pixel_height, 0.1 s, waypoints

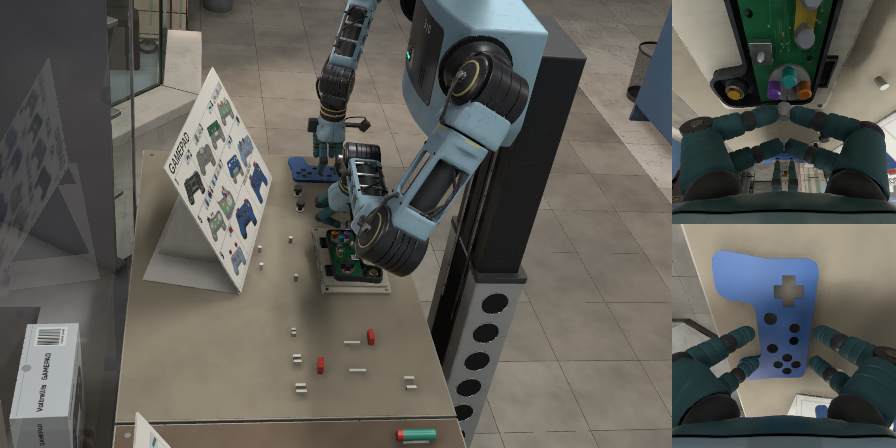R 103 1039 1679, -1 100 0, 14 0 -99, 54, tips 19 -35 118, 19 35 118, -19 35 118, -19 -35 118. L 137 1027 1441, -5 93 37, -99 -1 -13, 8, tips 19 12 109, 19 -12 109, -19 -8 107, -19 9 106. Base. Camera 1069, 7 58 81, 99 -12 0

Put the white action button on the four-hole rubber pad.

R324164029501499501499t500500500i500500500m500501500r500500500 L340222036500499500492t500497498i500505497m500500500r500501500 B500501500
